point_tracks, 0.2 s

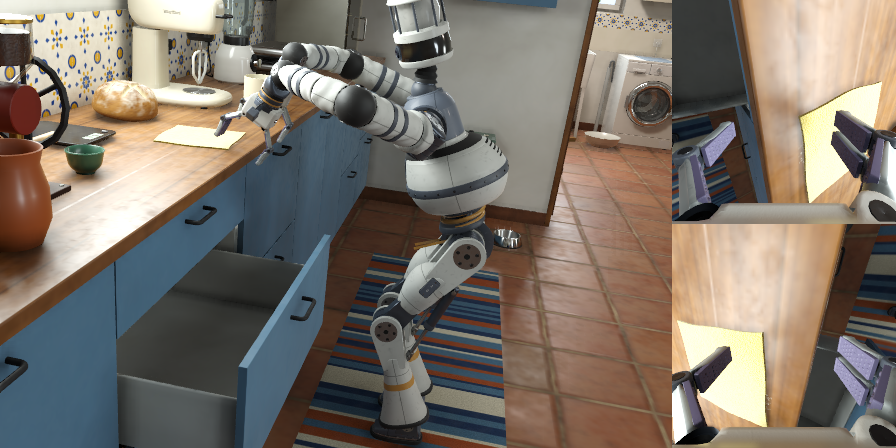R -217 -265 1884, -46 82 35, 88 46 8, 120. L -249 -194 1721, -55 73 42, -79 -61 2, 114. Camera 1363, 9 -93 -35
0: (276.1, 90.7, 1.842)
1: (235.4, 116.6, 1.878)
2: (279.8, 140.4, 1.889)
10: (261.3, 110.1, 1.671)
11: (217.2, 131.5, 1.722)
12: (258.5, 163.2, 1.719)

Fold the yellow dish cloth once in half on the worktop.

0: (273.9, 95.4, 1.846)
1: (233.0, 120.9, 1.881)
2: (277.3, 144.9, 1.893)
10: (262.1, 112.5, 1.669)
11: (218.8, 132.6, 1.726)
12: (258.4, 165.6, 1.717)
